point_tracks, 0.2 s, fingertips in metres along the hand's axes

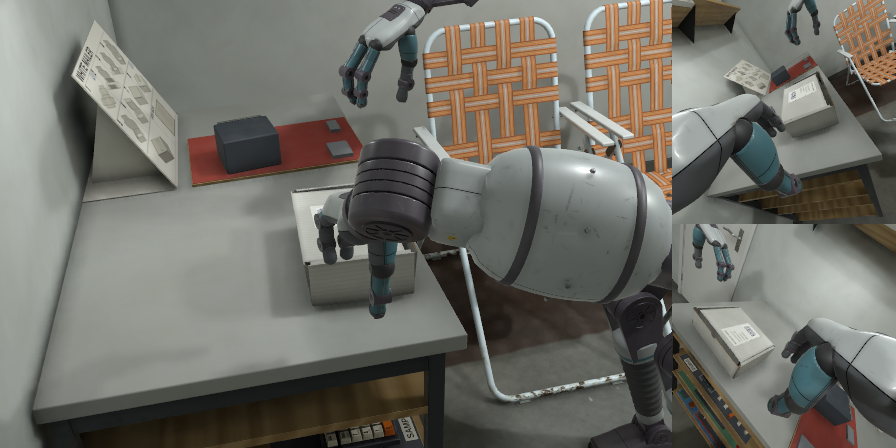R 83 -238 1321, -9 91 42, -83 16 -54, 77, tips 21 9 153, 30 106 155, 6 107 154. L 29 67 929, 0 77 64, 40 58 -71, 90, tips 22 -3 153, 30 -113 155, 5 -113 154. Base. Camera 1470, -6 -86 -50
0: (388.1, 27.0, 1.272)
1: (400.7, 91.7, 1.347)
2: (358.8, 95.2, 1.296)
3 thumb: (0.021, 0.009, 0.153)
4 index: (0.030, 0.106, 0.155)
5 middle: (0.006, 0.107, 0.154)
10: (359.8, 201.0, 0.853)
11: (376.2, 302.5, 0.891)
12: (340.1, 248.6, 0.968)
13 thumb: (0.022, -0.003, 0.153)
14 index: (0.030, -0.113, 0.155)
15 middle: (0.005, -0.113, 0.154)
base: (0.000, 0.000, 0.000)

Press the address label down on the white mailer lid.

done
